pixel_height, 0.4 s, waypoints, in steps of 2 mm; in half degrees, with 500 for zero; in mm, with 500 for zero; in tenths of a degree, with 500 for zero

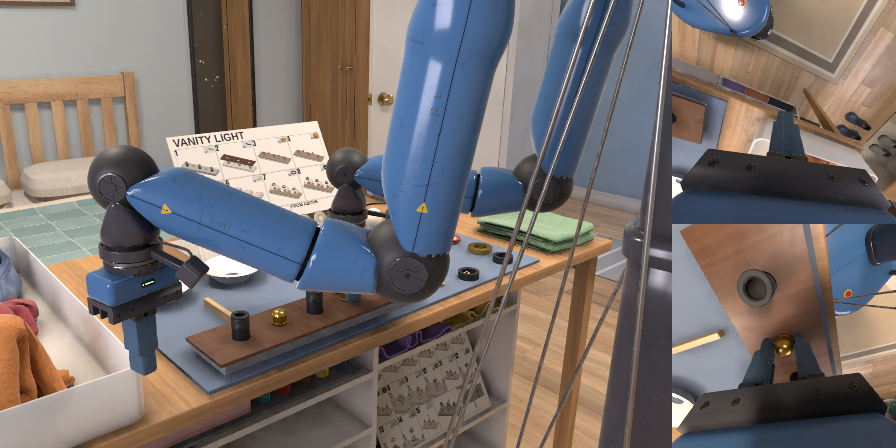R 21 467 1061, 0 100 0, 53 0 -85, 30. L -230 390 674, 0 100 0, -61 0 -79, 0. Base. Camera 1319, 0 31 95, 100 0 0

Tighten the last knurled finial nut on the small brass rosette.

R346289426500511500470 B500500500
